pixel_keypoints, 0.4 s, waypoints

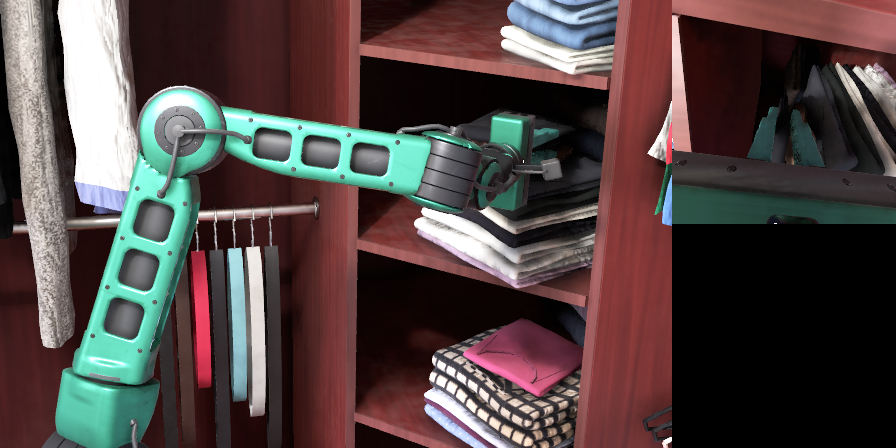R 321 -121 1590, 54 -23 81, -4 95 30, 21. Camera 1009, 1 -93 -36

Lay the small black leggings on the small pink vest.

R631422415669384421668417420
